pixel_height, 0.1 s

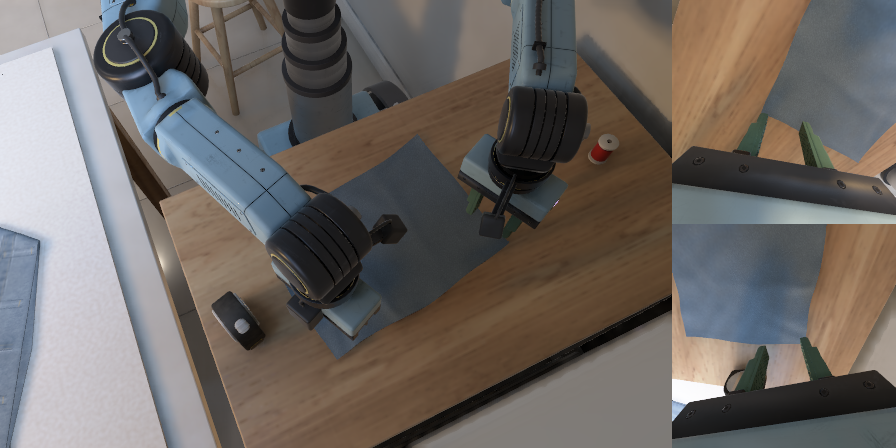R -32 612 172, 0 100 1, 76 1 -65, 45. L 184 631 305, 0 100 0, -76 0 66, 45. Camera 685, -4 90 43, 100 4 0

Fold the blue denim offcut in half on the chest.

R335316059499513500500 L488220046500513500500
